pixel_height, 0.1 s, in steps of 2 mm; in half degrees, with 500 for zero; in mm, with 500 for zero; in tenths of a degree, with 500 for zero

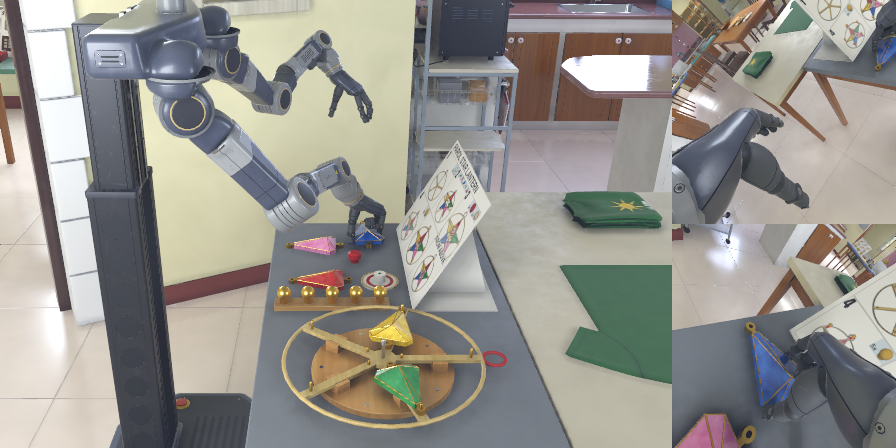R 86 849 1738, 0 100 0, 83 0 56, 52, tips 16 1 125, 15 92 126, 6 44 71, -10 40 63, -21 40 56. L 43 652 2171, -1 100 0, -91 0 42, 96, tips 15 12 123, 21 -106 124, 4 -106 125, -13 -107 122, -28 -104 102. Base. Camera 1650, 0 43 91, 100 -1 0

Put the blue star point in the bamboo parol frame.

R365223417500500500485t501530499i502470498m500500498r500500498l501501499 L347115500 B500500500
